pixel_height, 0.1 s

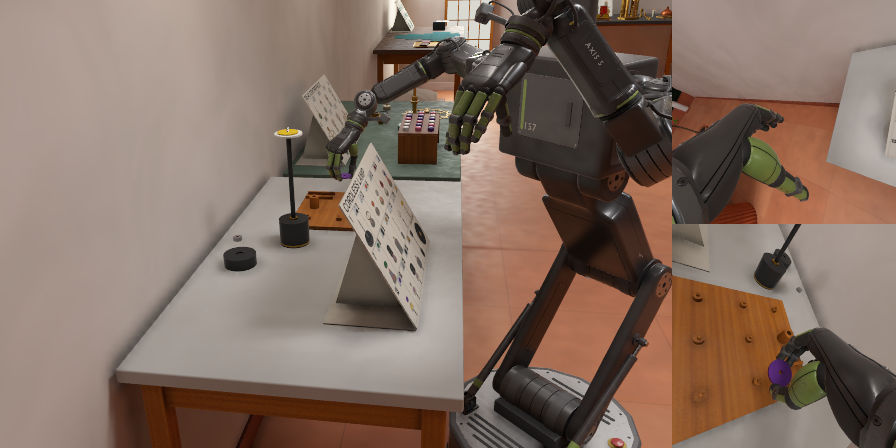R 5 622 1816, 0 100 0, -75 0 -66, 33, tips 15 23 124, 24 71 125, 6 71 125, -10 42 57, -22 41 52. L 212 272 951, 0 100 0, 82 0 57, 96, tips 15 12 123, 21 -106 124, 4 -106 125, -13 -107 122, -28 -104 102. Base. Camera 708, -1 40 92, 100 3 0

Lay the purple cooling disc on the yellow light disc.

R338162130500502500485t502516496i499490498m500493499r500500500l500501499 L480136436 B500500500
